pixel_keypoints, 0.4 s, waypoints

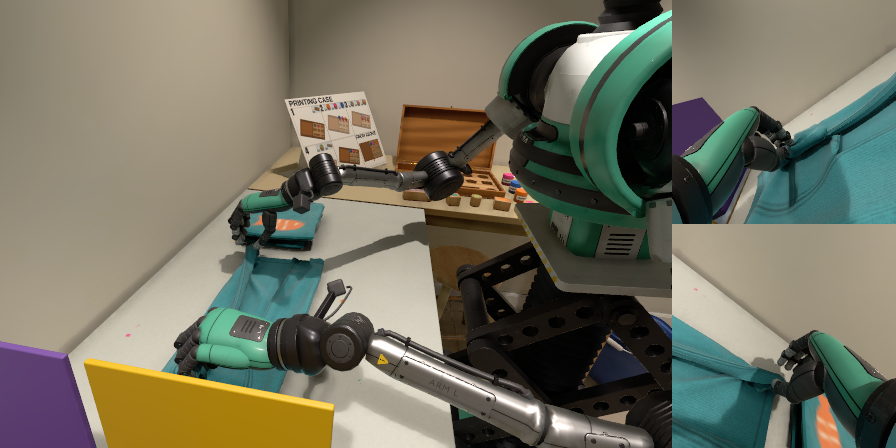R -184 36 729, -33 82 47, -94 -34 -6, 22, tips 15 28 125, 21 66 125, 4 66 125, -13 66 122, -27 68 109. L -182 187 475, -60 66 46, 78 61 16, 0, tips 11 -46 122, 23 -53 125, 3 -58 126, -13 -50 122, -27 -51 109. Base. Camera 438, 5 -88 -47

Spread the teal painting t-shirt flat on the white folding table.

R407443491418524488396518498t500500499i500501500m500500501l500499500 L409632500374707500362696500t507473485i496518491m501513494r500500500l500500500 B500500500
